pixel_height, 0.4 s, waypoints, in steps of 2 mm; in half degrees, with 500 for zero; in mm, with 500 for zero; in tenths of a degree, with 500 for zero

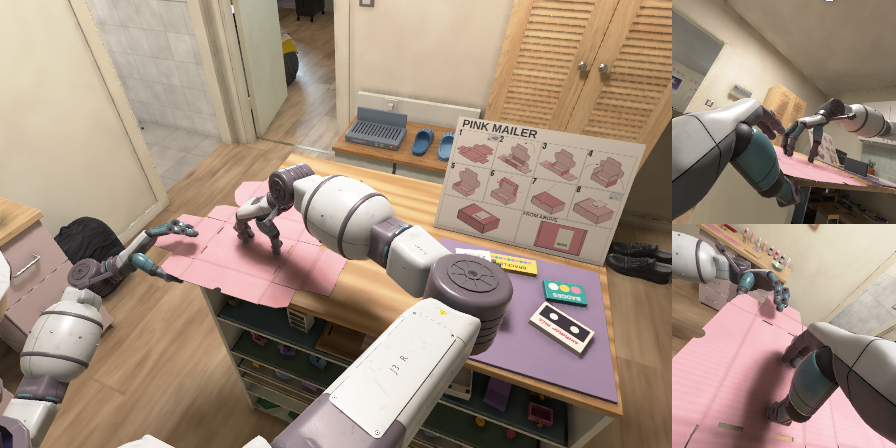R -219 737 724, -1 100 0, -86 -1 52, 78, tips 21 8 153, 30 105 155, 6 106 154. L -416 741 686, 97 21 -15, -25 66 -71, 100, tips 21 2 153, 30 -118 154, 6 -118 154. Base. Camera 1649, -2 68 73, 100 3 0

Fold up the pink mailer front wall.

R261245449501500501501t501501501i500502500m500501500 L188248466496499508501t500500500m500500500 B500500500
